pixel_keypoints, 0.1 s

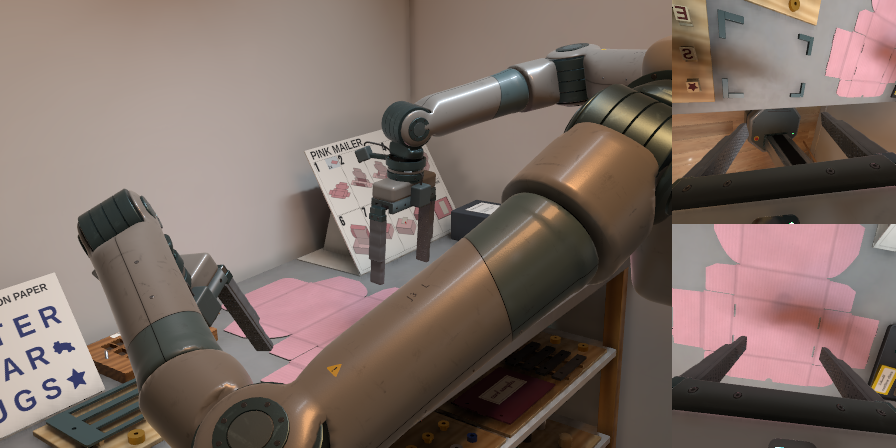R 117 74 1470, -2 94 34, 65 -25 72, 128. L -119 197 991, 41 73 54, 34 -67 66, 128. Base. Camera 646, -4 -95 -30

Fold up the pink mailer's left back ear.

R566466500 L372631571443656562397793571 B500500500
